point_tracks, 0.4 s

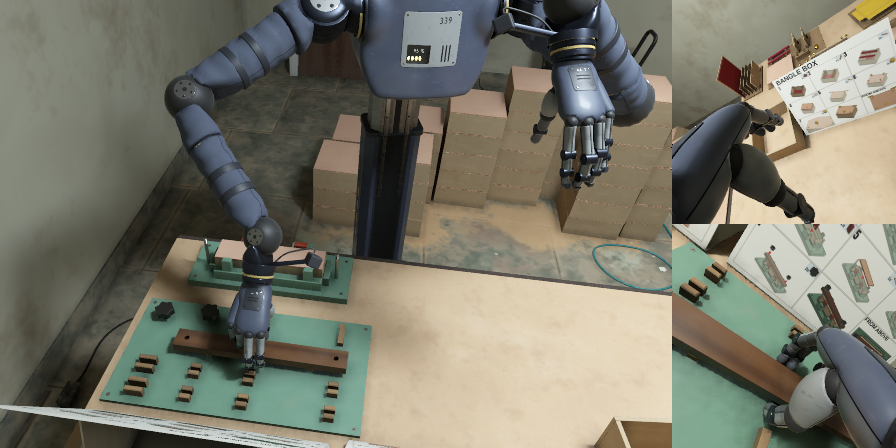R -146 240 1060, -4 77 63, -15 62 -77, 50, tips 15 14 124, 24 79 125, 6 79 125, -10 40 66, -22 40 59. L 323 -99 812, -3 76 65, -14 -65 75, 96, tips 15 12 123, 21 -106 124, 4 -106 125, -13 -107 122, -28 -104 102. Base. Camera 902, 3 -76 -65
0: (256.9, 304.9, 0.984)
1: (264.2, 332.7, 1.087)
2: (255.0, 361.5, 1.033)
3: (0.015, 0.014, 0.124)
4: (0.024, 0.079, 0.125)
5: (0.006, 0.079, 0.125)
6: (-0.010, 0.040, 0.066)
7: (-0.022, 0.040, 0.059)
10: (577.8, 81.4, 0.735)
11: (535.8, 135.8, 0.856)
12: (569.8, 179.1, 0.769)
13: (0.015, 0.012, 0.123)
14: (0.021, -0.106, 0.124)
15: (0.004, -0.106, 0.125)
16: (-0.013, -0.107, 0.122)
17: (-0.028, -0.104, 0.102)
base: (0.000, 0.000, 0.000)

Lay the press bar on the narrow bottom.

0: (256.7, 305.0, 0.984)
1: (263.2, 335.7, 1.081)
2: (255.9, 358.4, 1.038)
3: (0.016, 0.029, 0.123)
4: (0.024, 0.072, 0.125)
5: (0.006, 0.072, 0.124)
6: (-0.010, 0.040, 0.064)
7: (-0.021, 0.040, 0.058)
10: (577.9, 81.4, 0.735)
11: (535.8, 135.8, 0.856)
12: (569.9, 179.1, 0.769)
base: (0.000, 0.000, 0.001)
